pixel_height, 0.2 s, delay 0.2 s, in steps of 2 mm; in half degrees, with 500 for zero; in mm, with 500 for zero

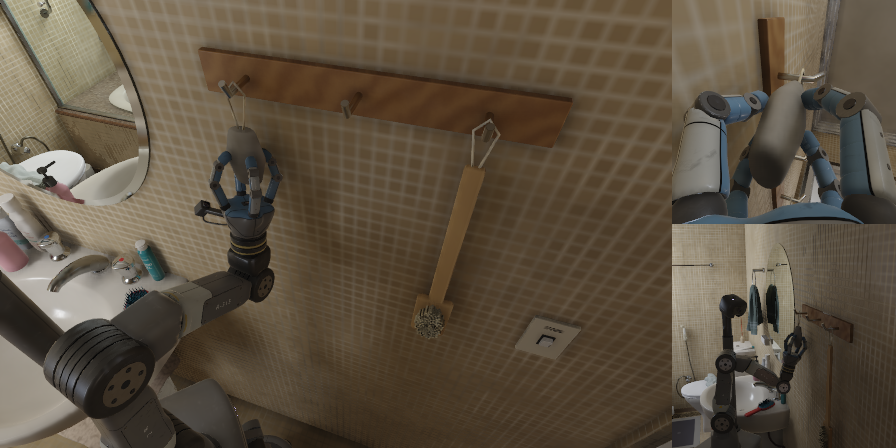R -141 357 478, 9 -95 29, 45 -22 -87, 39, tips 0 -25 123, 27 0 123, 0 27 123, -26 0 123. Camera 1781, -1 72 69, 100 2 0

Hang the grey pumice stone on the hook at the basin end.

R246158711500500500524t500487500i513500500m500513500r487500500
